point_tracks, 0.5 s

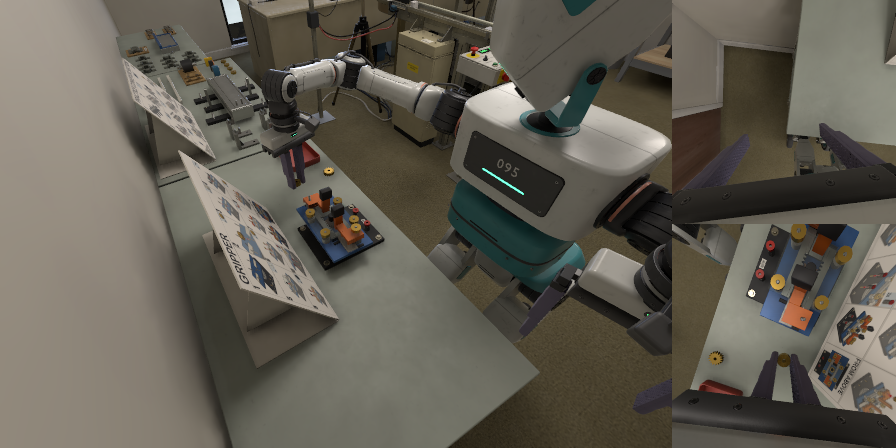R -108 -118 868, 5 68 73, -70 54 -46, 22. L 325 180 418, 5 68 73, -70 -50 51, 128. Base. Camera 651, -5 -68 -73
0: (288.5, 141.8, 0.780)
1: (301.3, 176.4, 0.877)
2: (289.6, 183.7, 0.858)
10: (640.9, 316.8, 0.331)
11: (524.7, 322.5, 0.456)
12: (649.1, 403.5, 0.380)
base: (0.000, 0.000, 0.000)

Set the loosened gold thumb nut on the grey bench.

0: (287.8, 154.6, 0.831)
1: (297.7, 189.9, 0.917)
2: (291.1, 189.0, 0.921)
10: (640.8, 317.0, 0.331)
11: (524.7, 322.6, 0.456)
12: (649.1, 403.6, 0.381)
